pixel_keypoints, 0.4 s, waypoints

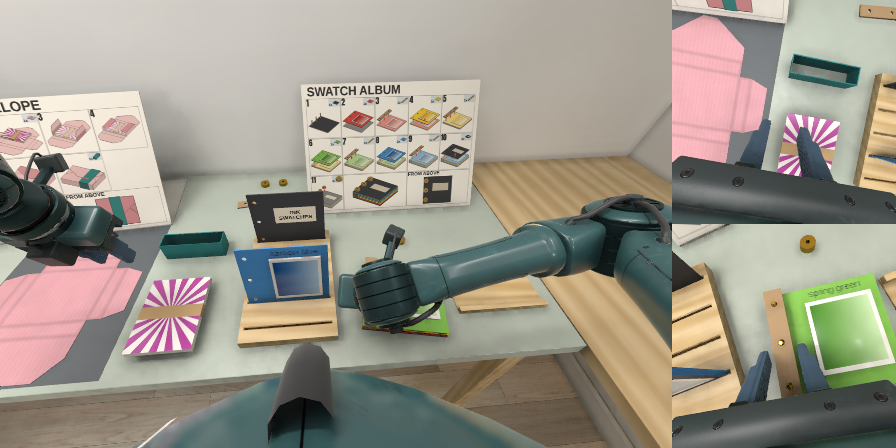R 64 128 512, 5 25 97, 100 6 -7, 34. L -362 51 456, -3 45 89, 100 -2 4, 34. Base. Head -5 45. Camera 491, 0 -71 -71

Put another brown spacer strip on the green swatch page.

R541598492519599493549602494 L213495499295545500261546501 B499500500 E500500
